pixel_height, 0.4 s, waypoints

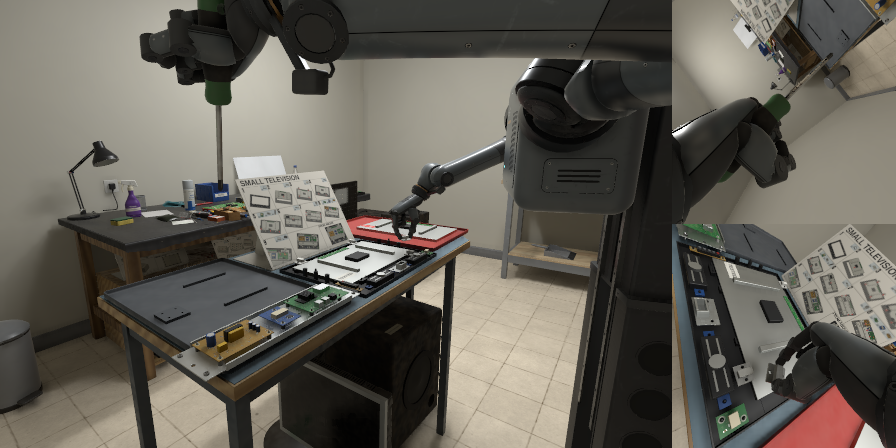R 221 300 1170, 3 100 -2, -100 3 -3, 10, tips 16 26 123, 25 61 125, 6 45 63, -13 42 57. L -190 -84 390, -98 12 -12, 11 -13 -99, 0, tips 23 -35 94, 25 -44 66, 6 -38 65, -13 -38 60. Base. Camera 370, 0 22 98, 100 1 0

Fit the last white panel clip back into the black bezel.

R386240071500549494490t502509498i499492498m500500500r500500500 L145060453500500500500t500499500i500499498m500501494r500500500 B500500500
